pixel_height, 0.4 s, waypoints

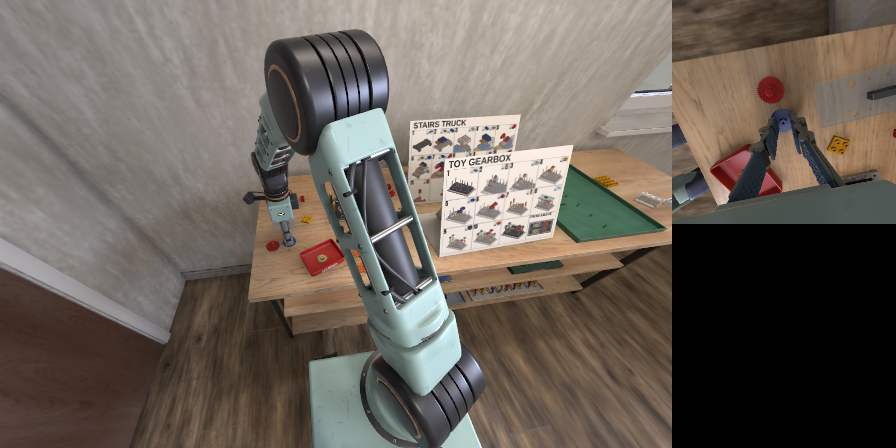R -158 577 465, 0 100 0, -26 0 97, 21. Base. Head -8 48. Camera 605, 0 74 67, 100 0 0

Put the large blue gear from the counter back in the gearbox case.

R287235028500500500479 E501499
